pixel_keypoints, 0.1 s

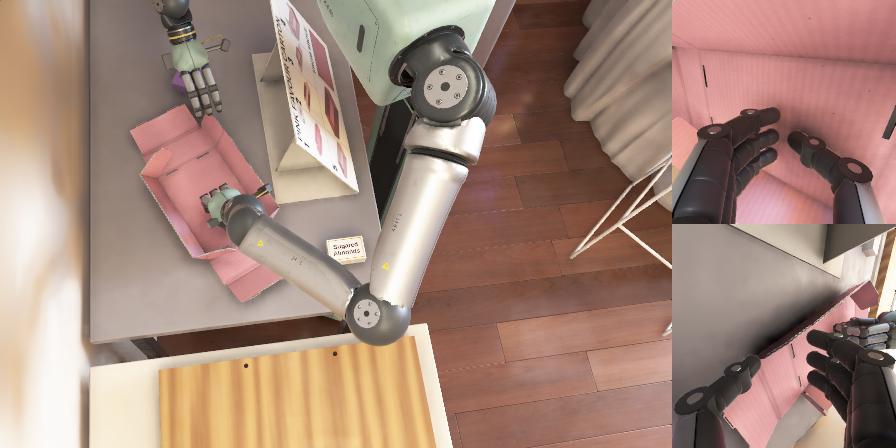R -298 -271 1411, 23 88 42, 33 33 -88, 45, tips 0 -32 145, 23 31 147, 0 30 147, -23 31 147. L -254 -31 1364, -36 -6 93, 44 87 23, 7, tips 0 13 144, 23 -13 147, 0 -12 146, -23 -13 146. Base. Camera 1285, 8 -39 -92

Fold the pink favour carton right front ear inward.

R363260503378335500381342504t500501499i500500500m500500500r500500500 L397485505392498506381467503t500524506i500500500m500500500r500500500 B500500500
